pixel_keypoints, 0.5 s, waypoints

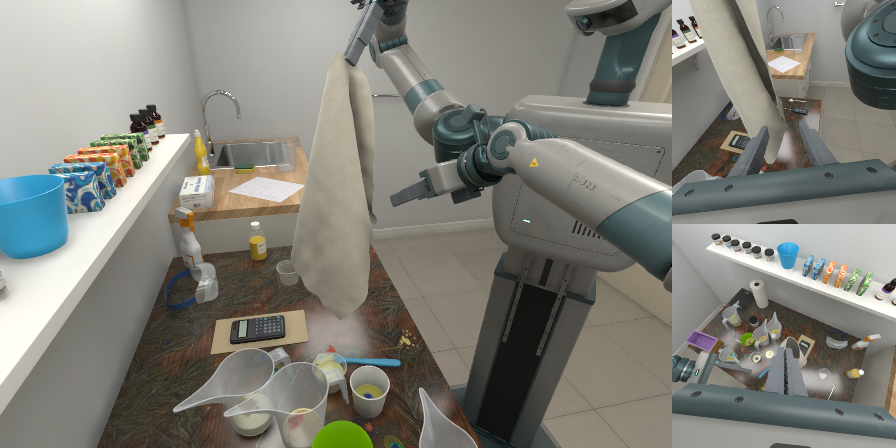R 29 -326 683, -44 90 2, -55 -28 79, 2. L 150 -57 715, -42 18 89, 86 -24 45, 57. Camera 1508, 0 -89 -46

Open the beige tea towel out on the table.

R540168500517250500510252500 L613431500
